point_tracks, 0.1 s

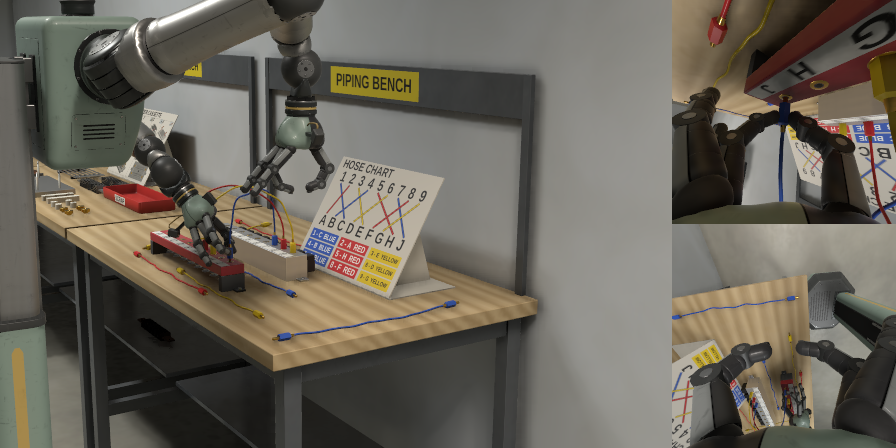R -69 -60 1784, -2 98 20, -88 7 -46, 25, tips 0 -22 129, 23 103 129, 0 20 131, -23 102 129. L -253 58 2201, 63 77 -9, 32 -16 93, 6, tips 0 13 143, 23 -77 145, 0 -11 145, -23 -77 145. Base. Camera 608, 0 -98 -21
0: (299.7, 128.4, 1.760)
1: (309.3, 190.9, 1.794)
2: (288.2, 192.3, 1.773)
3: (0.000, -0.022, 0.129)
4: (0.023, 0.103, 0.129)
5: (0.000, 0.020, 0.131)
6: (-0.023, 0.102, 0.129)
10: (195.6, 208.5, 2.212)
11: (229.7, 246.8, 2.214)
12: (224.9, 248.8, 2.189)
13: (0.000, 0.013, 0.143)
14: (0.023, -0.077, 0.145)
15: (0.000, -0.011, 0.145)
16: (-0.023, -0.077, 0.145)
base: (0.000, 0.000, 0.000)

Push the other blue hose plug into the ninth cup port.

0: (299.8, 128.5, 1.760)
1: (309.5, 190.9, 1.794)
2: (288.3, 192.3, 1.774)
6: (-0.023, 0.103, 0.129)
10: (194.9, 213.5, 2.215)
11: (228.3, 252.2, 2.214)
12: (224.6, 253.7, 2.195)
13: (0.000, -0.011, 0.131)
15: (0.000, 0.023, 0.124)
